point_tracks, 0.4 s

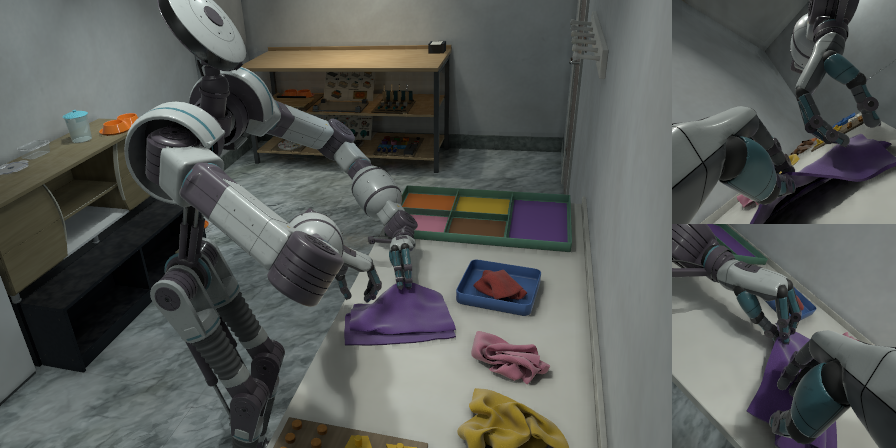R 61 195 1725, 7 89 46, 100 -3 -9, 33, tips 21 31 153, 30 84 155, 6 85 155. L 192 170 1755, 6 92 -39, 5 39 92, 0, tips 22 -46 154, 30 -64 155, 6 -61 155. Base. Camera 1024, -7 -89 -45
0: (354.2, 255.4, 1.670)
1: (347.2, 292.3, 1.727)
2: (366.1, 291.8, 1.722)
3: (0.021, 0.031, 0.153)
4: (0.030, 0.084, 0.155)
5: (0.006, 0.085, 0.155)
10: (397.7, 243.3, 1.802)
11: (401.6, 283.2, 1.765)
12: (401.9, 281.1, 1.746)
13: (0.022, -0.046, 0.154)
14: (0.030, -0.064, 0.155)
15: (0.006, -0.061, 0.155)
base: (0.000, 0.000, 0.000)

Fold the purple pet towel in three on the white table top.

0: (356.3, 257.4, 1.680)
1: (349.3, 294.0, 1.737)
2: (368.1, 293.6, 1.732)
10: (397.7, 243.2, 1.802)
11: (401.6, 283.2, 1.765)
12: (402.0, 281.1, 1.746)
13: (0.023, -0.061, 0.149)
14: (0.029, -0.054, 0.152)
15: (0.007, -0.057, 0.152)
